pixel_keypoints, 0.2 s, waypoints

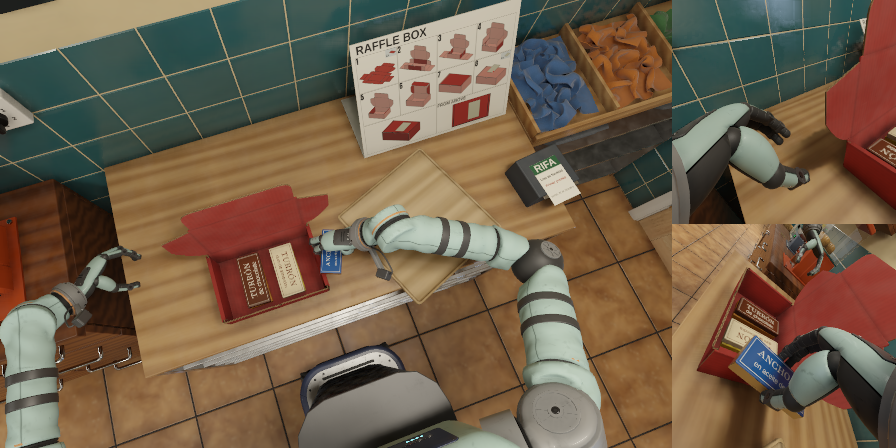R -9 60 909, -9 29 95, -99 -12 -5, 41, tips 13 14 104, 19 66 106, 4 68 105. L -422 98 864, 61 11 78, 12 97 -22, 44, tips 12 -11 104, 18 -68 105, 3 -67 105. Base. Camera 1010, 1 -30 -95

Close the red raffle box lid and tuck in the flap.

R480522500488543500467544498t503526493i499480496m499493499 L241543523307566512303518516t500500500i500500500m500500500 B500500500
